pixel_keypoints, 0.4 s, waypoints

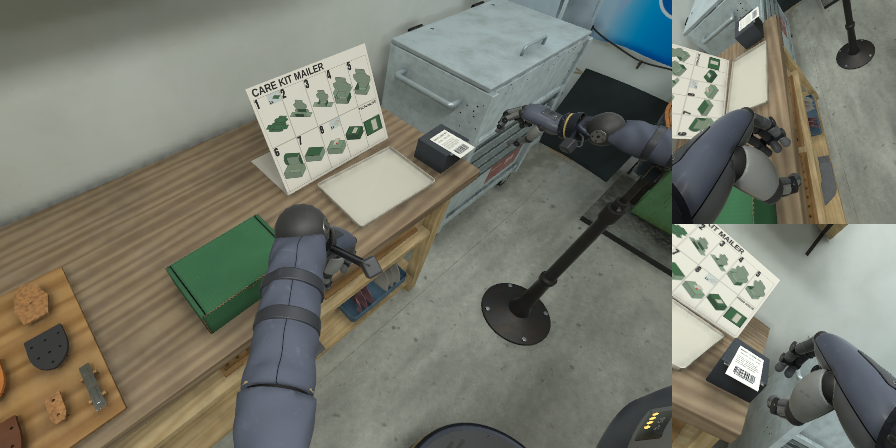R 463 -241 975, -36 25 90, -56 -83 1, 31, tips 15 24 124, 24 70 126, 6 70 125, -10 40 66, -21 39 59. L -2 97 684, -11 72 69, -50 56 -66, 36, tips 15 -21 124, 21 -73 125, 4 -72 125, -12 -73 122, -27 -75 109. Base. Camera 1578, 4 -63 -78

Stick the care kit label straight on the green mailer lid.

R695332496661376496652357495t500500500i500500499m500500500r500501500l499500500 L502512494487595491503562497t500500500i500500500m500500500r500499500l500500500 B505500481
